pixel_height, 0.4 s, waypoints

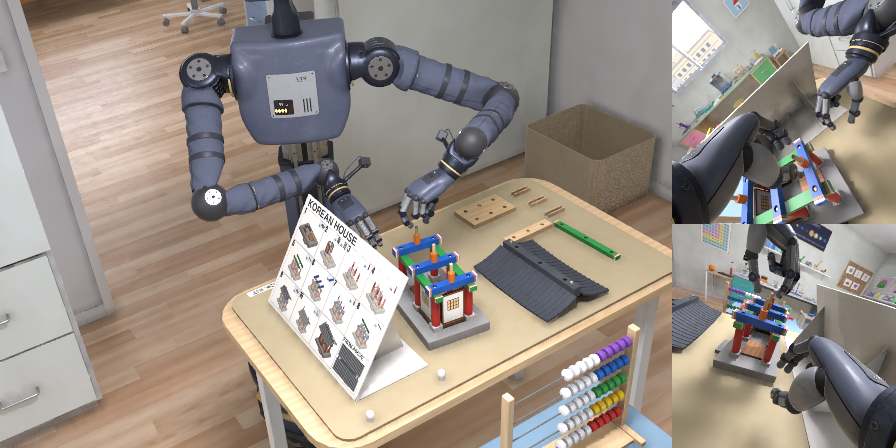R -7 1143 1662, 40 88 -25, 19 -35 -92, 31, tips 15 24 124, 24 70 126, 6 70 126, -10 40 66, -21 39 60. L 100 1037 1583, -15 99 -4, 92 15 36, 29, tips 15 -25 124, 24 -69 126, 6 -68 125, -10 -40 66, -21 -39 60. Base. Camera 1263, -5 55 84, 100 9 0

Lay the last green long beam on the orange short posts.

R373240120500500500501t500500500i500500500m500500500r500500500l499501499 L418217228501498500499t500501500i500498500m500499500r500500499l500500500 B500500500
